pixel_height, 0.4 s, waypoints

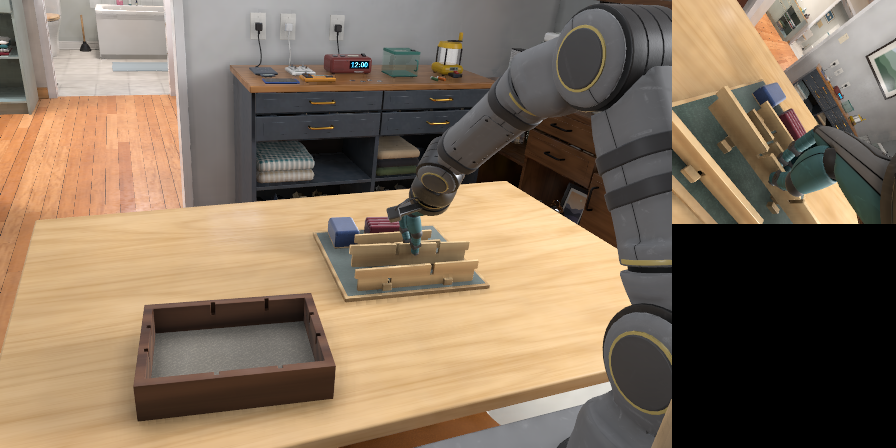R 160 444 848, 17 98 4, -26 0 97, 0, tips 13 33 104, 18 45 106, 3 46 105. Base. Camera 503, 3 43 90, 100 -6 0

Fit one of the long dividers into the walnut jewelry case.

R415226098500501500499t501513495i500490496m500497499 B500500500
